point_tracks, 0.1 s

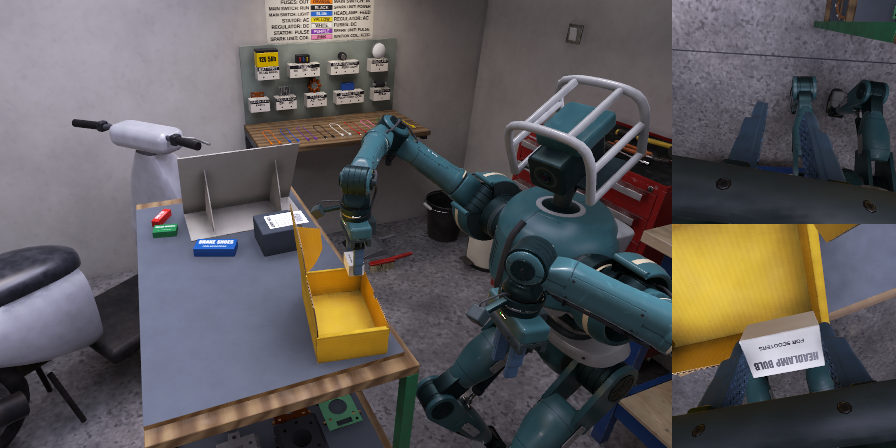R 43 89 1107, 0 87 49, -20 -48 85, 58. L 289 236 809, -1 87 49, -20 -48 85, 30. Base. Camera 1596, 1 -87 -49
0: (354.5, 215.8, 1.048)
1: (357.2, 270.3, 1.074)
2: (349.5, 251.9, 1.141)
10: (517.6, 305.9, 0.750)
11: (496.7, 350.7, 0.830)
12: (511.3, 372.0, 0.788)
base: (0.000, 0.000, 0.000)

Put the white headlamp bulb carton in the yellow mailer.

0: (357.4, 225.3, 1.021)
1: (359.8, 280.5, 1.048)
2: (352.1, 262.2, 1.111)
10: (517.8, 305.8, 0.750)
11: (496.7, 350.6, 0.830)
12: (511.3, 371.9, 0.787)
